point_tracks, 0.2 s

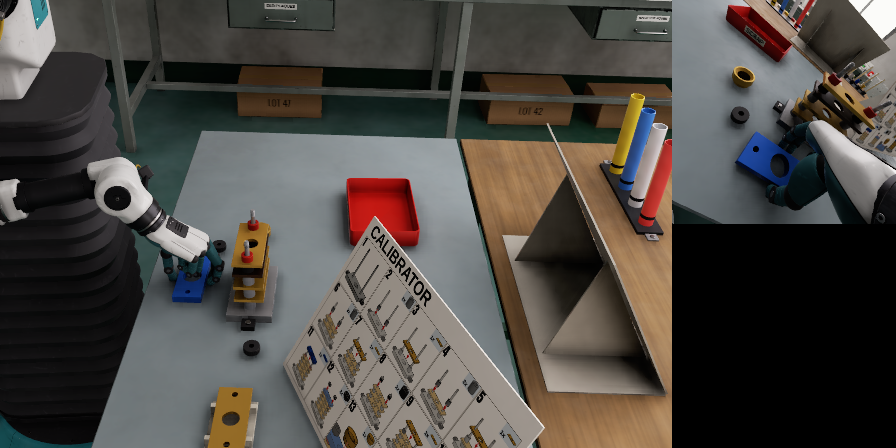R -268 96 1339, -3 81 59, 100 4 0, 55, tips 16 11 124, 24 82 125, 6 82 125, -10 43 56, -22 42 51. Base. Camera 1683, 3 -81 -58
0: (185.2, 222.3, 1.269)
1: (171.0, 273.7, 1.339)
2: (211.4, 275.2, 1.339)
3: (0.016, 0.011, 0.124)
4: (0.024, 0.082, 0.125)
5: (0.006, 0.082, 0.125)
6: (-0.010, 0.043, 0.056)
7: (-0.022, 0.042, 0.051)
base: (0.000, 0.000, 0.000)

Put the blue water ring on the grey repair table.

0: (185.1, 222.3, 1.269)
1: (166.3, 273.6, 1.339)
2: (216.1, 275.3, 1.339)
3: (0.016, 0.003, 0.125)
4: (0.024, 0.091, 0.125)
5: (0.006, 0.090, 0.125)
6: (-0.010, 0.041, 0.061)
7: (-0.021, 0.040, 0.055)
